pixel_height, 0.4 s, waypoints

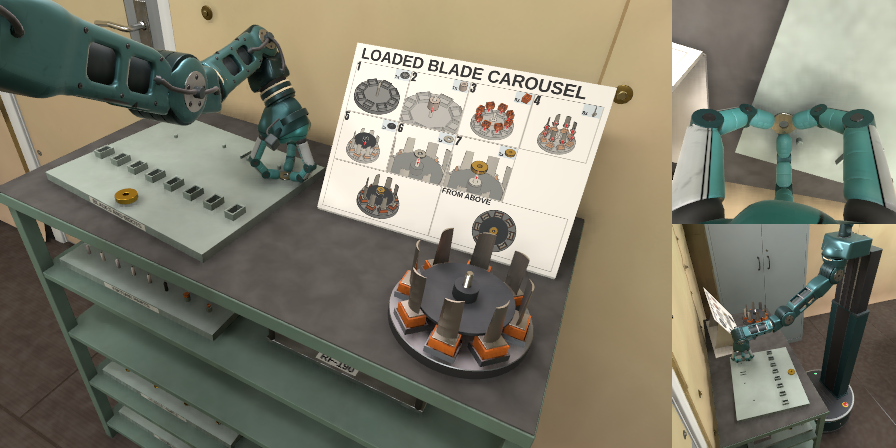R -79 505 836, 0 100 0, -78 0 62, 23, tips 0 -21 137, 17 10 137, -17 10 138. Base. Camera 523, 2 59 80, 100 -4 0

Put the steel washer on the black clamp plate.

R285176016500500500485t500501497i496497497m505497496 B500500500
